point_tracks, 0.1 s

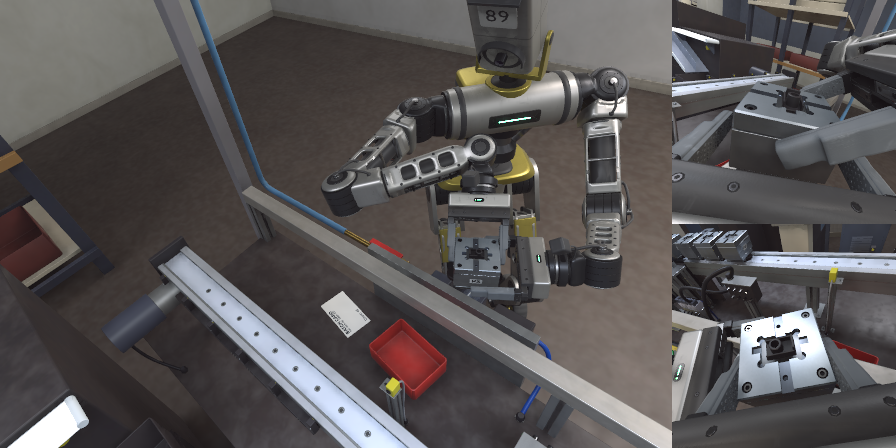R 268 63 796, -8 99 -15, -96 -4 26, 80. L 273 81 806, -95 1 31, 21 -72 66, 110. Camera 967, -16 -69 -71
0: (477.3, 194.8, 0.813)
1: (503.2, 257.8, 0.783)
2: (448.1, 254.5, 0.809)
10: (544.6, 266.1, 0.769)
11: (475.5, 239.7, 0.849)
12: (476.5, 292.8, 0.763)

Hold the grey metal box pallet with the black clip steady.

0: (477.5, 193.4, 0.813)
1: (500.6, 256.2, 0.783)
2: (450.9, 253.2, 0.806)
10: (544.7, 265.8, 0.768)
11: (475.6, 246.9, 0.835)
12: (476.4, 283.6, 0.776)
